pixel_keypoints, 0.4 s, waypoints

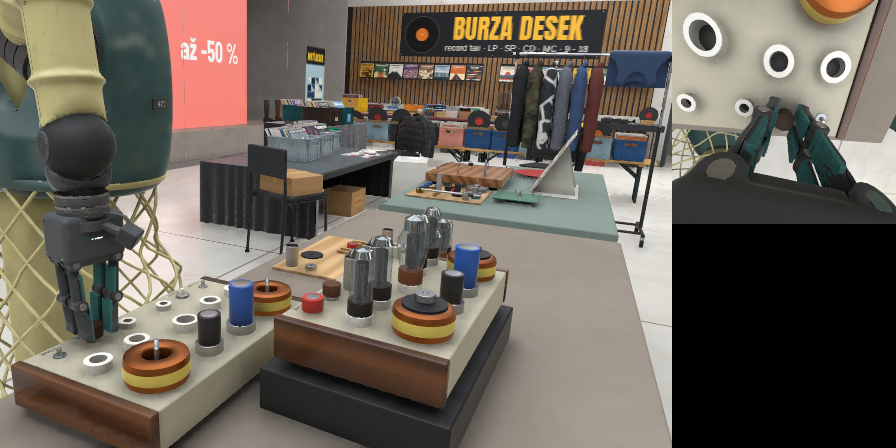R -325 127 707, -4 97 25, -59 18 -79, 22. Base. Camera 409, 4 -97 -25

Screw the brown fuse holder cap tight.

R250511499264639478249639521 B500500500
